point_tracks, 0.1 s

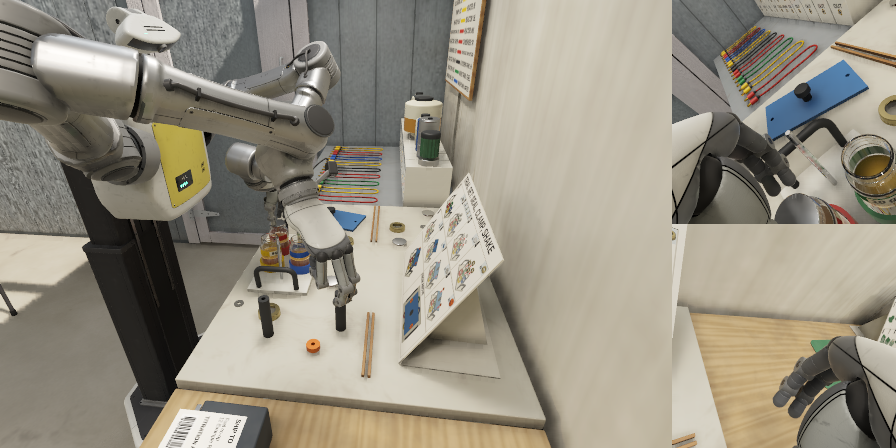R -7 103 601, 2 89 46, 54 38 -76, 49, tips 13 19 134, 26 84 136, 6 84 135, -11 44 71. L -169 -18 1051, 2 89 46, -26 45 -86, 40, tips 14 -24 134, 26 -80 135, 7 -81 135, -11 -45 69. Base. Camera 583, -2 -89 -46
0: (328.5, 220.4, 0.546)
1: (320.2, 274.6, 0.627)
2: (341.9, 295.5, 0.575)
3: (0.013, 0.019, 0.134)
4: (0.026, 0.084, 0.136)
5: (0.006, 0.084, 0.135)
6: (-0.011, 0.044, 0.071)
10: (272.7, 178.0, 0.996)
11: (272.7, 221.5, 1.025)
12: (280.9, 212.5, 1.077)
13: (0.014, -0.024, 0.134)
14: (0.026, -0.080, 0.135)
15: (0.007, -0.081, 0.135)
16: (-0.011, -0.045, 0.069)
base: (0.000, 0.000, 0.000)

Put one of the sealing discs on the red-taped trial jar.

0: (328.5, 220.5, 0.546)
1: (320.6, 275.1, 0.626)
2: (341.4, 295.0, 0.576)
3: (0.014, 0.023, 0.134)
4: (0.025, 0.082, 0.135)
5: (0.006, 0.081, 0.135)
6: (-0.011, 0.043, 0.071)
10: (275.0, 168.4, 0.988)
11: (274.2, 213.4, 1.012)
12: (283.9, 203.2, 1.073)
13: (0.013, -0.016, 0.134)
14: (0.026, -0.084, 0.135)
15: (0.007, -0.083, 0.135)
16: (-0.011, -0.044, 0.071)
